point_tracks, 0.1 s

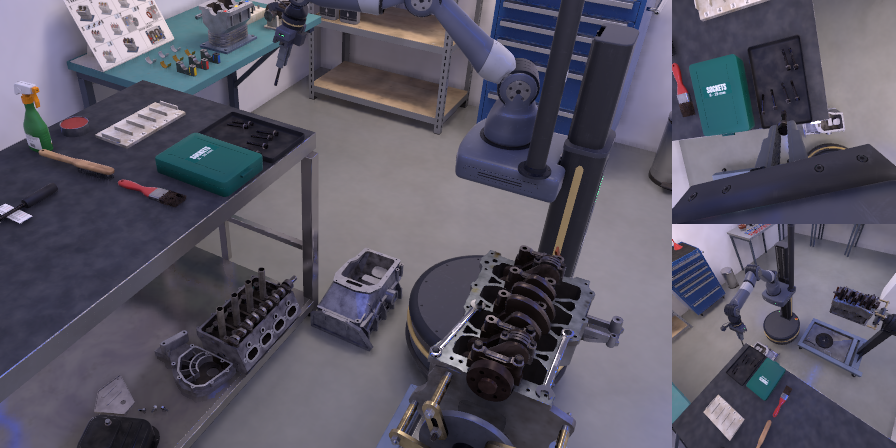R -161 -483 1969, -29 73 61, 40 -49 77, 13. Base. Camera 1864, 2 -80 -60
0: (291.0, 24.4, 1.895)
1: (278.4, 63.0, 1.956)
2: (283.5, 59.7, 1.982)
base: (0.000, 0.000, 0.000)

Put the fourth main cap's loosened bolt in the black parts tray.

0: (282.9, 34.8, 1.926)
1: (265.4, 68.4, 1.991)
2: (268.6, 66.6, 2.007)
